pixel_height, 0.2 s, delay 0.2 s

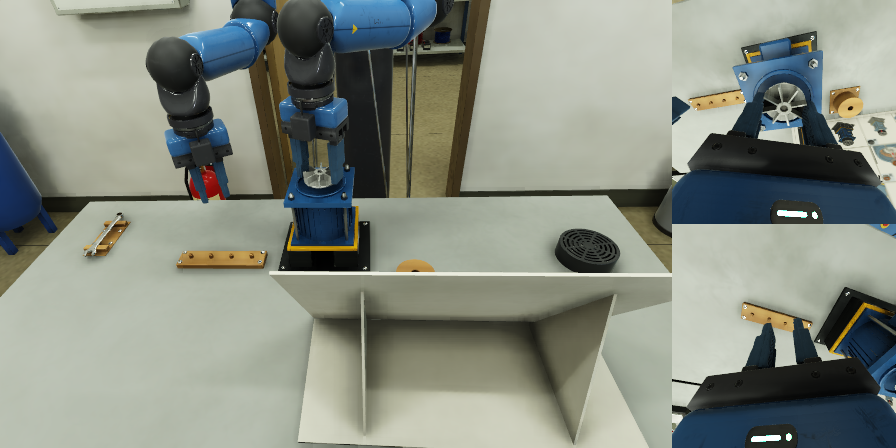R -246 390 595, 0 100 0, 91 0 41, 28. L -49 348 577, 0 100 0, 91 0 -42, 54. Camera 525, -4 63 78, 100 6 0

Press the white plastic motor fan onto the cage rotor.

R213190135 L319171175500500500494
